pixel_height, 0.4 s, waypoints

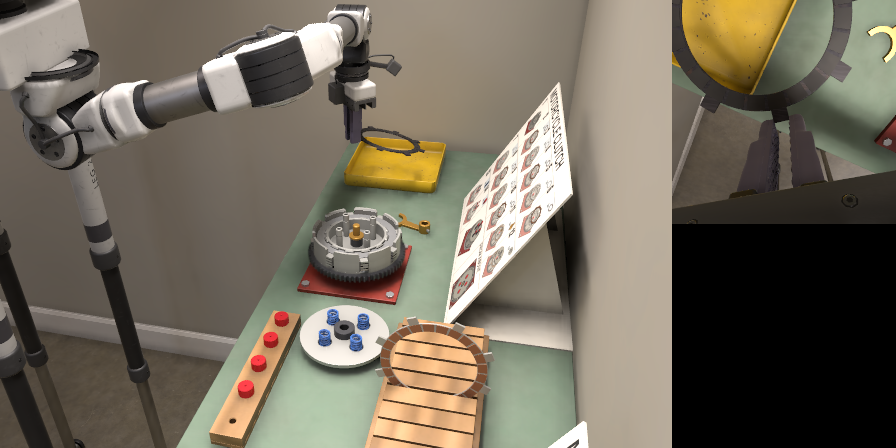R 18 546 1217, 0 100 0, 44 0 -90, 11. Base. Camera 685, -2 53 85, 100 3 0

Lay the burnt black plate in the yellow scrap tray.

R361135106501492499489
